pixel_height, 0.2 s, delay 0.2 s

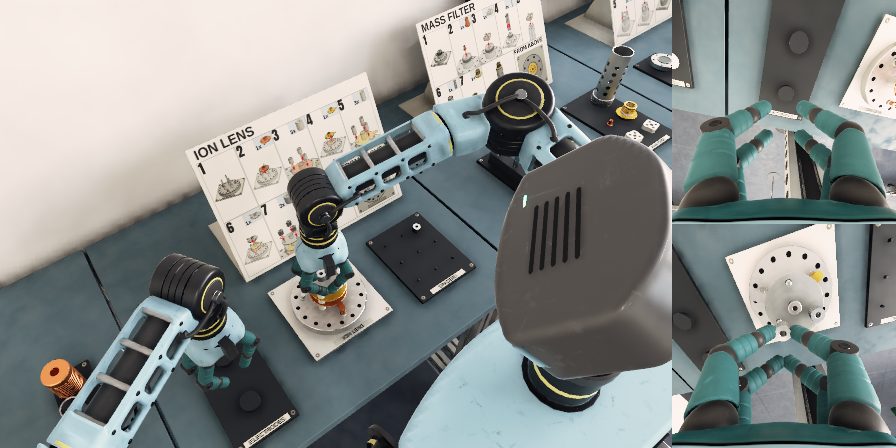R -49 751 486, 1 100 0, 94 -1 34, 11, tips 19 -15 130, 19 13 131, -19 6 127, -19 -6 127. L -198 728 325, 0 100 0, 67 0 74, 25, tips 19 21 131, 19 -21 131, -19 -20 131, -19 20 131. Base. Camera 892, -3 77 63, 100 4 0

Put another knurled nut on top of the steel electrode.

R322286129500501501489t500510496i500484493m500493497r500507497 L225362164500500500499t500500500i500500500m500500500r500500500 B500500500
